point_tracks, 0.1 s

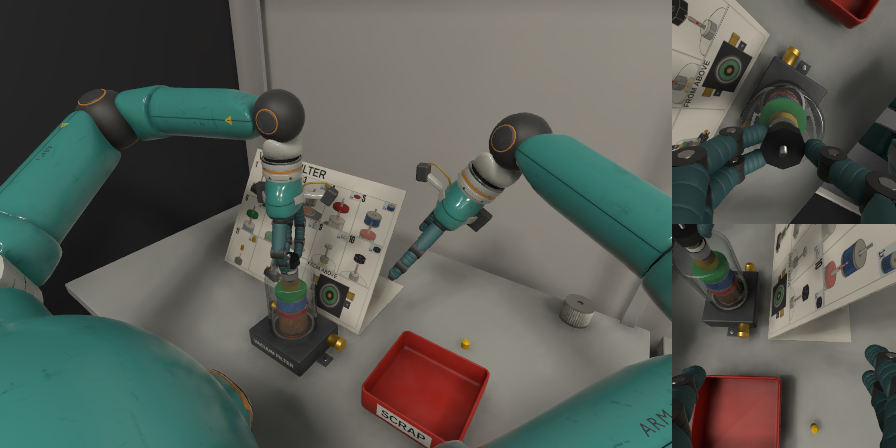R 133 41 620, -42 61 67, 54 -43 73, 126, tips 0 -75 145, 12 74 146, -12 74 146. L -81 55 627, -1 87 49, -14 48 -87, 29, tips 0 25 145, 12 -21 146, -12 -21 146. Base. Camera 563, 0 -87 -50
0: (460.1, 201.0, 0.540)
1: (395.8, 270.3, 0.567)
2: (429.3, 228.6, 0.673)
3: (0.000, -0.075, 0.145)
4: (0.012, 0.074, 0.146)
5: (-0.012, 0.074, 0.146)
10: (283.0, 190.8, 0.569)
11: (283.6, 263.8, 0.606)
12: (290.8, 247.7, 0.649)
13: (0.000, 0.025, 0.145)
14: (0.012, -0.021, 0.146)
15: (-0.012, -0.021, 0.146)
base: (0.000, 0.000, 0.000)

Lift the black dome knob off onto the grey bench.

0: (460.4, 201.1, 0.540)
1: (396.0, 270.4, 0.567)
2: (429.5, 228.7, 0.673)
3: (0.000, -0.076, 0.145)
10: (284.0, 190.3, 0.569)
11: (291.2, 260.5, 0.613)
12: (286.0, 250.0, 0.641)
13: (0.000, 0.008, 0.139)
14: (0.012, -0.009, 0.142)
15: (-0.012, -0.009, 0.142)
